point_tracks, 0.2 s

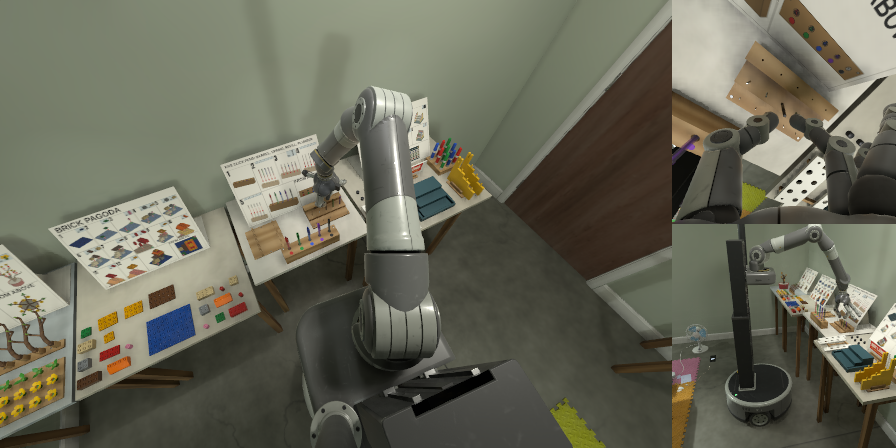R -46 -108 1146, -2 45 89, 47 -78 40, 14, tips 0 -19 176, 30 125 157, 0 18 178, -30 121 160. Base. Head -20 58. Camera 1797, 0 -53 -85
0: (324.4, 182.8, 1.038)
1: (322.9, 201.5, 1.139)
2: (326.6, 195.8, 1.152)
3: (0.000, -0.019, 0.176)
4: (0.030, 0.125, 0.157)
5: (0.000, 0.018, 0.178)
6: (-0.030, 0.121, 0.160)
base: (0.000, 0.000, 0.000)
head: (-0.347, 1.013)

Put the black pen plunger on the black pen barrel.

0: (324.5, 183.2, 1.042)
1: (322.9, 201.7, 1.143)
2: (326.7, 195.9, 1.157)
4: (0.030, 0.124, 0.157)
6: (-0.030, 0.125, 0.156)
